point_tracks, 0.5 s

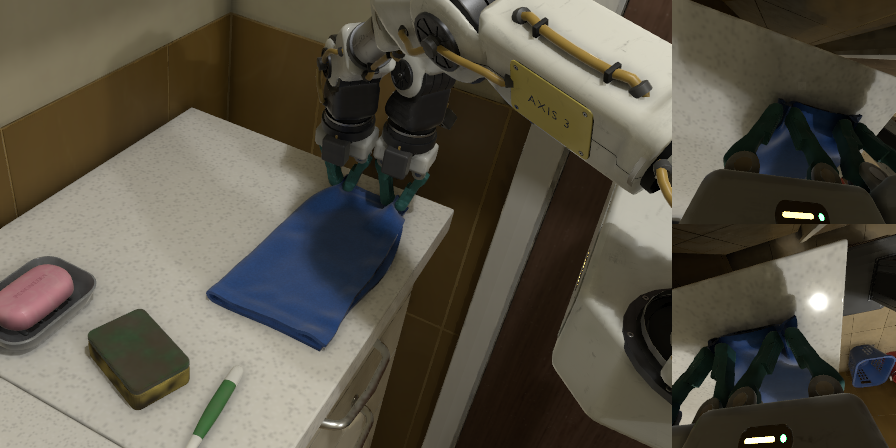R 82 -36 972, -12 77 62, 90 36 -26, 3. L 10 -64 993, -6 69 72, 90 35 -26, 4. Camera 1456, 13 -78 -61
0: (411.2, 121.2, 0.898)
1: (386.7, 193.8, 0.975)
2: (402.5, 199.7, 0.969)
10: (348.6, 108.3, 0.907)
11: (349.9, 180.3, 0.990)
12: (334.7, 174.6, 0.997)

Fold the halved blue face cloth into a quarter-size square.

0: (396.8, 95.4, 0.790)
1: (377.1, 174.1, 0.877)
2: (392.0, 179.5, 0.871)
10: (325.4, 81.3, 0.802)
11: (332.8, 157.0, 0.894)
12: (318.6, 151.8, 0.899)
